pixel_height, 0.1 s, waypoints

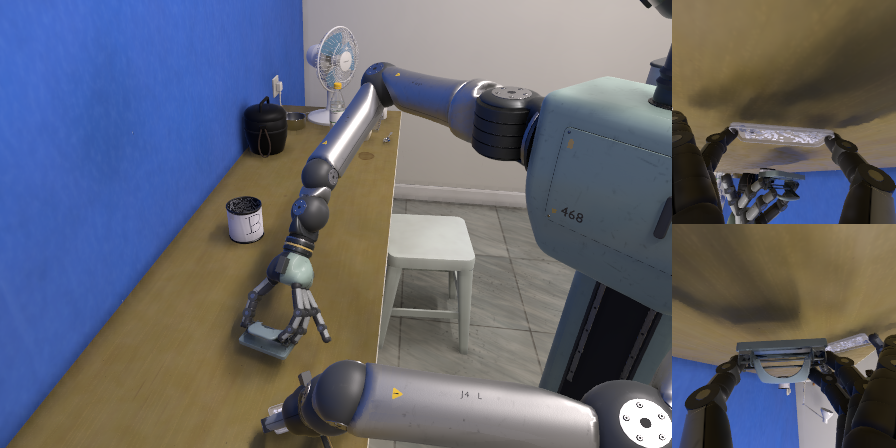R -117 648 693, -30 72 -63, 91 2 -41, 89, tips 0 -56 149, 23 104 128, 0 51 148, -23 34 148. L -54 696 536, -22 80 56, -92 1 -39, 100, tips 0 57 145, 23 -103 129, 0 -61 147, -23 -103 129. Camera 724, 0 52 86, 100 -1 0

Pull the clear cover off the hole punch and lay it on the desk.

R269322076500510501485t500518501i500500500m500486500r500487498 L300411028499499499485t500484501i500499500m500522502r500499500
